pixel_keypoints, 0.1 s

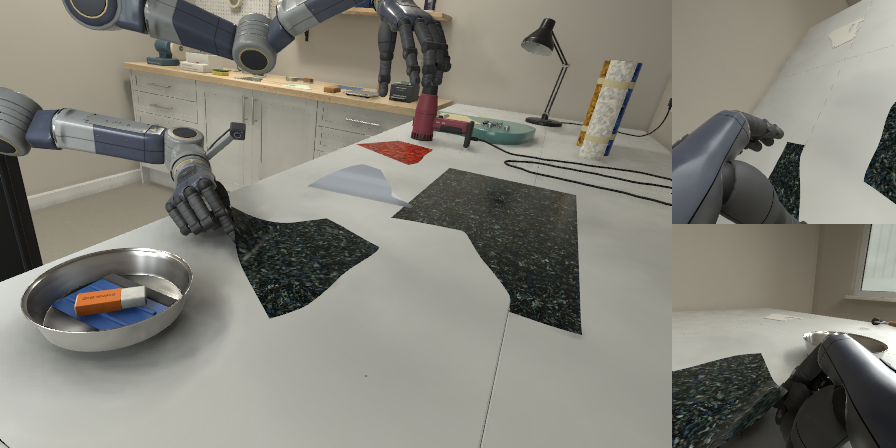R -149 18 585, 56 82 -12, -5 -11 -99, 0, tips 21 44 80, 17 48 125, 6 44 75, -10 40 66, -22 39 60. L 97 -213 615, -1 98 17, -32 -17 93, 96, tips 15 12 123, 21 -106 124, 4 -106 125, -13 -107 122, -28 -104 102. Camera 282, 9 -91 -41

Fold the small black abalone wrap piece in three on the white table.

R353421477401522483397522482t500500499i499500500m500500500r500500500l500500501 L565164500
